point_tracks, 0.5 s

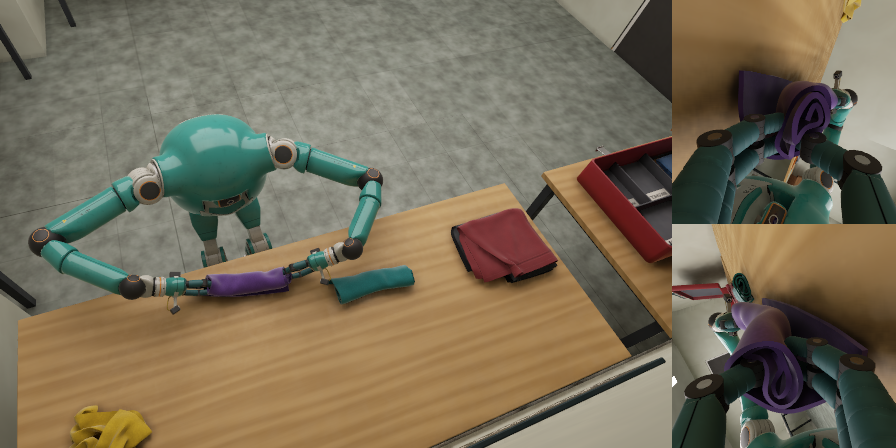R -389 198 1364, 87 6 49, -48 36 80, 3, tips 0 -12 144, 12 8 145, -12 9 145. L -166 162 1408, -93 35 11, -21 -25 -95, 0, tips 0 11 143, 12 -5 144, -12 -6 145. Base. Camera 2130, 8 -55 -83
0: (172.9, 285.8, 1.305)
1: (213.6, 284.4, 1.354)
2: (211.8, 286.2, 1.373)
3: (0.000, -0.012, 0.144)
4: (0.012, 0.008, 0.145)
5: (-0.012, 0.009, 0.145)
10: (318.3, 259.9, 1.394)
11: (283.5, 272.1, 1.398)
12: (285.5, 272.9, 1.417)
13: (0.000, 0.011, 0.143)
14: (0.012, -0.005, 0.144)
15: (-0.012, -0.006, 0.145)
base: (0.000, 0.000, 0.000)

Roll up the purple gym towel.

0: (173.8, 286.3, 1.300)
1: (214.2, 286.4, 1.354)
2: (212.4, 286.0, 1.371)
3: (0.000, 0.012, 0.130)
4: (0.012, -0.010, 0.136)
5: (-0.012, -0.010, 0.136)
10: (318.3, 259.3, 1.389)
11: (284.4, 273.3, 1.398)
12: (286.0, 272.3, 1.417)
13: (0.000, -0.012, 0.131)
14: (0.012, 0.011, 0.136)
15: (-0.012, 0.012, 0.135)
